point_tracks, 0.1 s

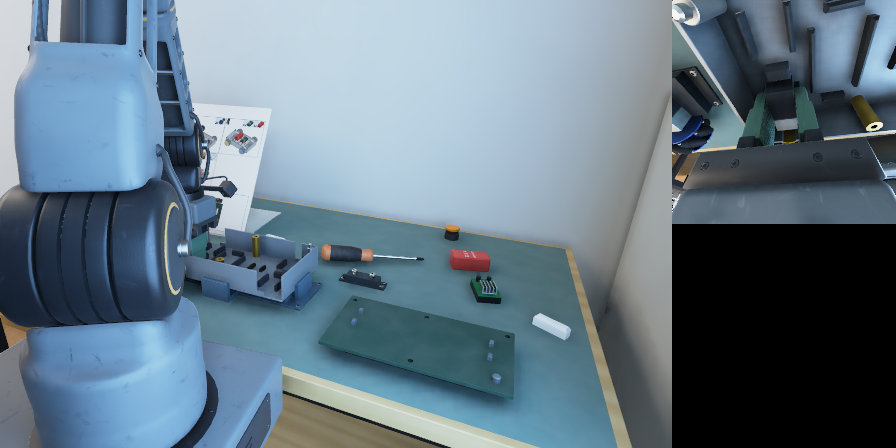R -256 51 725, -3 93 36, 93 16 -34, 26. Base. Camera 362, 3 -93 -35
0: (180.3, 185.4, 0.683)
1: (176.5, 249.9, 0.733)
2: (197.7, 254.9, 0.718)
base: (0.000, 0.000, 0.000)

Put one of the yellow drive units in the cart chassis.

0: (181.1, 192.0, 0.687)
1: (183.0, 257.1, 0.733)
2: (192.2, 259.3, 0.726)
